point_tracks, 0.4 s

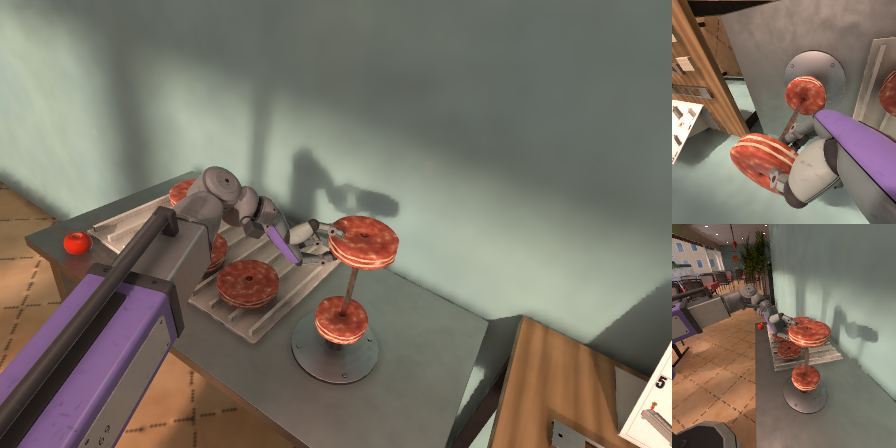R 4 30 709, 97 -11 22, -4 81 58, 26, tips 17 33 120, 24 74 123, 6 74 122, -8 29 64, -17 31 57. Base. Camera 725, 17 -81 -56
0: (270.4, 247.8, 0.682)
1: (338.0, 229.4, 0.695)
2: (336.8, 249.7, 0.722)
3: (0.017, 0.033, 0.120)
4: (0.024, 0.074, 0.123)
5: (0.006, 0.074, 0.122)
6: (-0.008, 0.029, 0.064)
7: (-0.017, 0.031, 0.057)
base: (0.000, 0.000, 0.000)

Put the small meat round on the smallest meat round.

0: (271.1, 251.4, 0.688)
1: (338.2, 232.6, 0.700)
2: (337.0, 253.4, 0.728)
3: (0.017, 0.032, 0.120)
4: (0.023, 0.075, 0.123)
5: (0.006, 0.076, 0.122)
6: (-0.009, 0.029, 0.064)
7: (-0.016, 0.031, 0.058)
